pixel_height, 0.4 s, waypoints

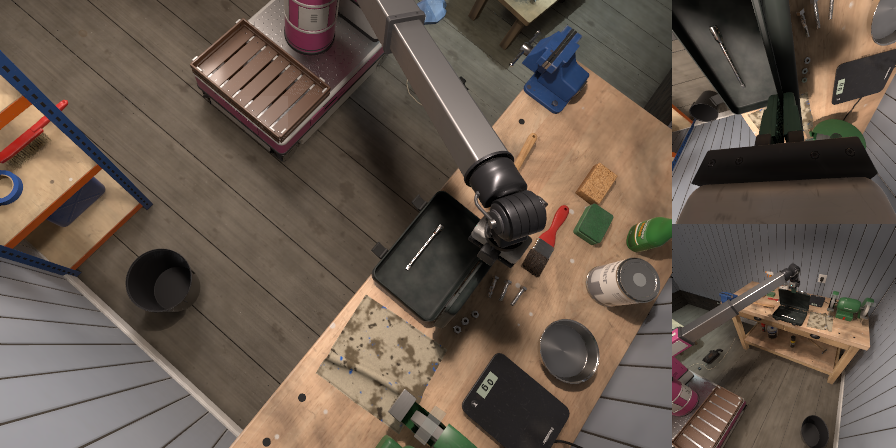R 394 844 181, 16 98 -14, 75 -21 -63, 5. Camera 1081, 9 96 27, 100 -9 0

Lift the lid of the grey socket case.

R493255240504500505496
